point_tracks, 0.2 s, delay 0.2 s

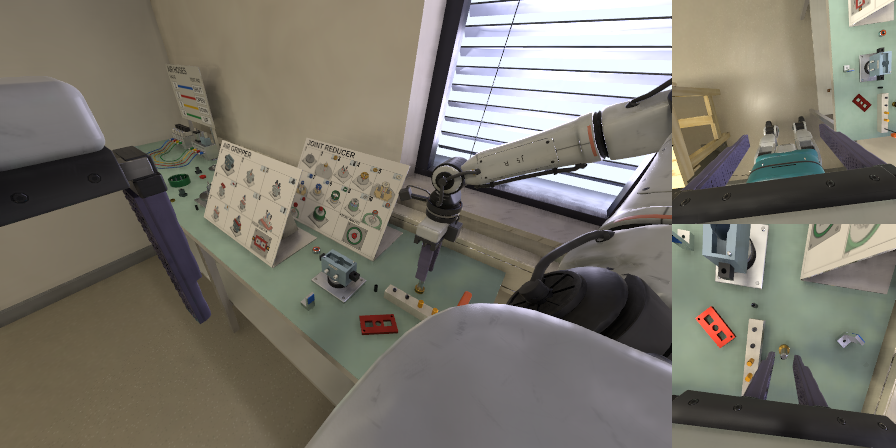R 225 117 639, 0 82 57, 65 -44 63, 34. L -163 98 168, 0 82 58, 64 -44 63, 128. Base. Head -50 35. Camera 541, 0 -82 -57
0: (434.9, 231.5, 0.570)
1: (419.4, 275.4, 0.623)
2: (428.4, 263.7, 0.656)
10: (-79.8, 223.2, 0.099)
11: (199.1, 300.1, 0.215)
12: (-100.8, 493.7, 0.122)
base: (0.000, 0.000, 0.000)
head: (-0.872, 0.611)

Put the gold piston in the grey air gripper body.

0: (433.4, 236.8, 0.579)
1: (418.2, 279.6, 0.631)
2: (427.2, 267.9, 0.665)
10: (-79.0, 223.1, 0.099)
11: (199.3, 300.0, 0.215)
12: (-100.2, 493.3, 0.122)
